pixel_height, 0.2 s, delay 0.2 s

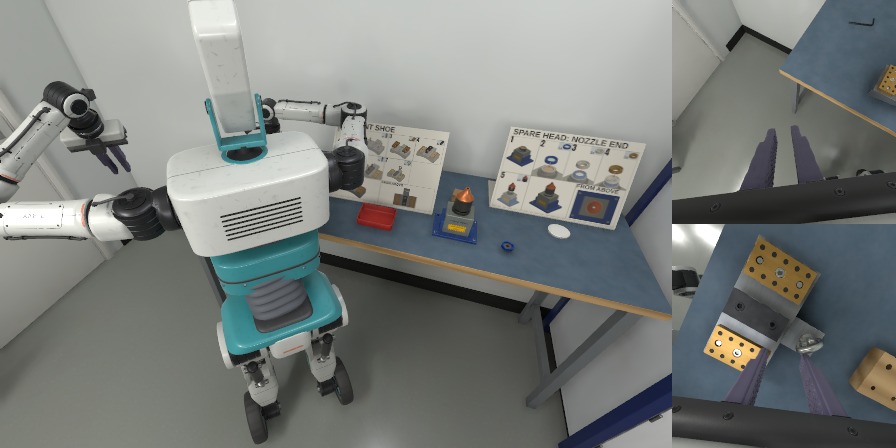R -238 696 1087, 0 100 1, -5 -1 100, 48. L -629 494 801, -16 91 39, 93 0 36, 22. Base. Camera 779, 0 67 75, 100 0 0

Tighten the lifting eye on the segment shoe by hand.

R269173084499470499499 L120167285 B500500500
